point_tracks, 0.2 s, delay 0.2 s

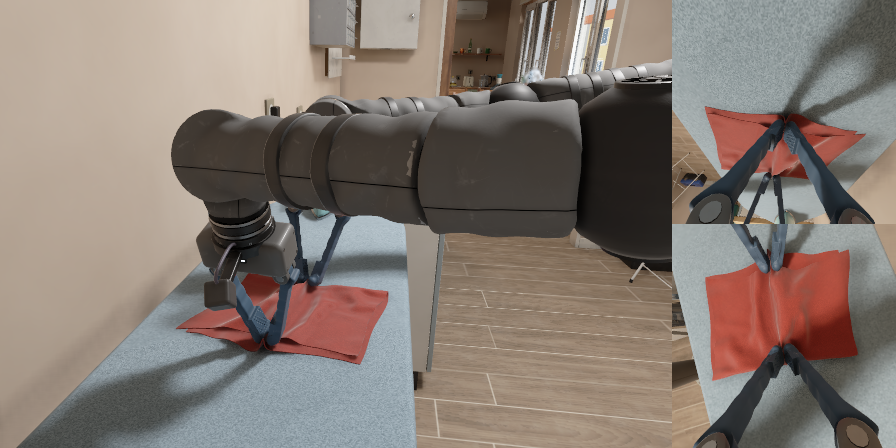R -42 85 721, -13 99 -6, -96 -11 26, 2. L -87 135 582, 7 80 60, -96 -10 25, 2. Camera 1223, 2 -94 -33
0: (318.1, 202.0, 0.728)
1: (314.7, 277.6, 0.718)
2: (301.8, 275.7, 0.723)
10: (250.2, 258.0, 0.510)
11: (259.6, 327.4, 0.585)
12: (275.2, 330.0, 0.579)

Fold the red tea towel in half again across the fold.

0: (314.4, 148.3, 0.702)
1: (303.6, 225.4, 0.694)
2: (290.0, 222.4, 0.699)
10: (241.0, 182.5, 0.483)
11: (243.1, 262.3, 0.560)
12: (259.4, 266.3, 0.555)
